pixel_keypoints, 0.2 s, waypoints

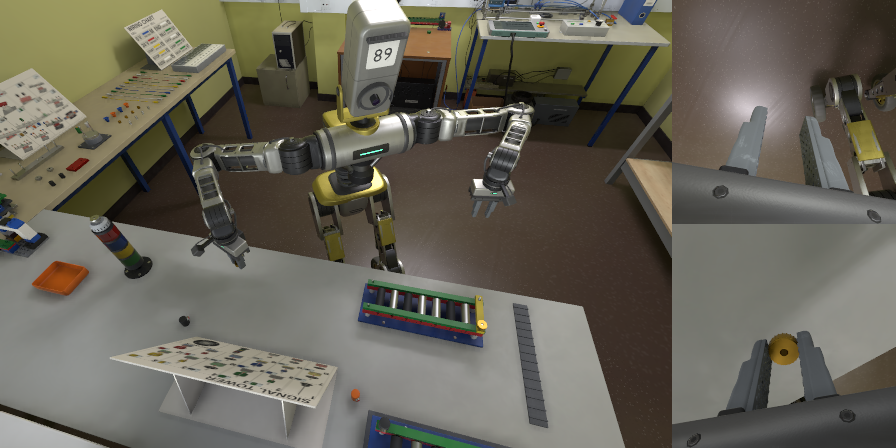R -304 118 975, 3 67 74, -80 -43 42, 24. L 463 -36 1001, 4 67 74, -99 -4 9, 30. Base. Camera 1665, -4 -67 -74

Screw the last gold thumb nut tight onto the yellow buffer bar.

R410524484422563490417558480 L655439500 B500500500
